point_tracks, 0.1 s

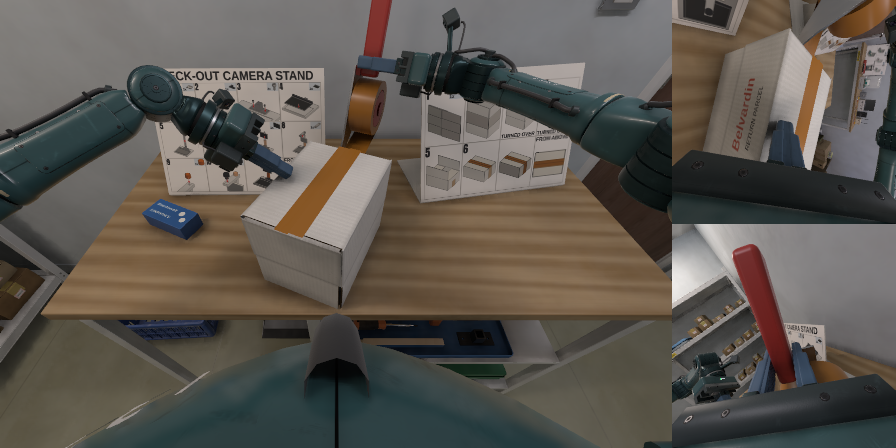R 59 -310 538, -92 -29 26, 37 -40 84, 23. L -92 -96 495, 76 40 52, 64 -28 -72, 0. Base. Head 0 48. Camera 1358, 0 -67 -74
0: (428.5, 71.1, 0.506)
1: (362.6, 61.2, 0.520)
2: (368.7, 63.1, 0.556)
10: (217.4, 130.8, 0.432)
11: (286.3, 166.8, 0.488)
12: (280.6, 171.5, 0.502)
base: (0.000, 0.000, 0.000)
head: (0.002, 0.839)

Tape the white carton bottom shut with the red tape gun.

0: (426.9, 76.5, 0.509)
1: (363.1, 66.4, 0.532)
2: (365.9, 67.5, 0.549)
10: (218.6, 132.7, 0.435)
11: (286.8, 168.4, 0.492)
12: (281.0, 173.0, 0.506)
